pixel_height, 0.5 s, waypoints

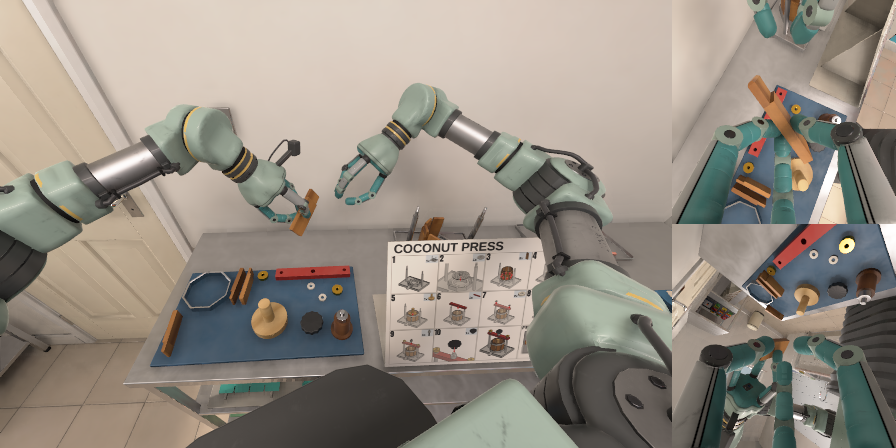R 18 323 467, -66 70 -27, 38 0 -93, 24, tips 0 -20 147, 17 10 146, -17 10 146. L -79 343 424, 54 82 21, 75 -34 -57, 7, tips 0 16 146, 7 -6 144, -8 -6 144. Base. Head -24 41. Camera 633, 0 66 75, 100 0 0

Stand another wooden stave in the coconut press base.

R343192310500500500501t500499500i500500499m500500500 L310218252548552499493t500490495i499508498m501507498 B500500500
